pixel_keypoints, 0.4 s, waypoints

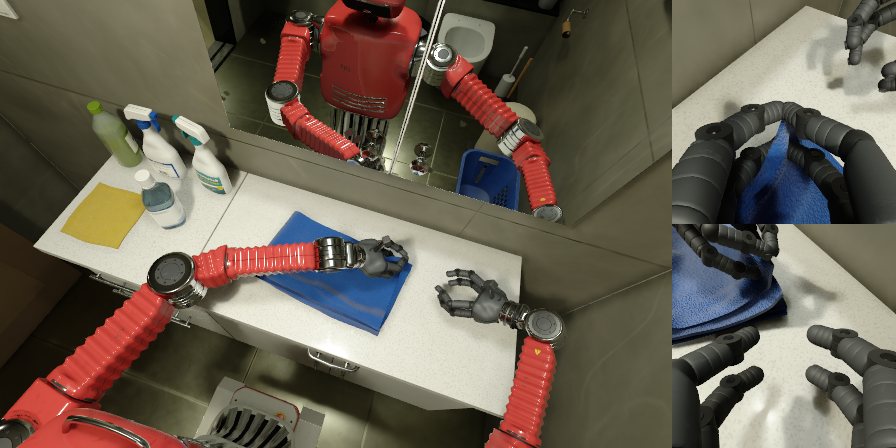R 288 162 891, -65 -25 71, 67 -63 39, 35, tips 18 -26 147, 18 26 147, -18 26 147, -18 -25 147. L 168 95 916, 77 10 63, 26 84 -47, 0, tips 18 4 147, 18 -6 148, -18 -9 148, -18 7 148. Camera 922, 5 -49 -87

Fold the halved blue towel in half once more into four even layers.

R654621500604601502614583498t500500500i500500500m500500500r500500500 L523548461559556464556545465t500475484i500540471m500541472r500461473
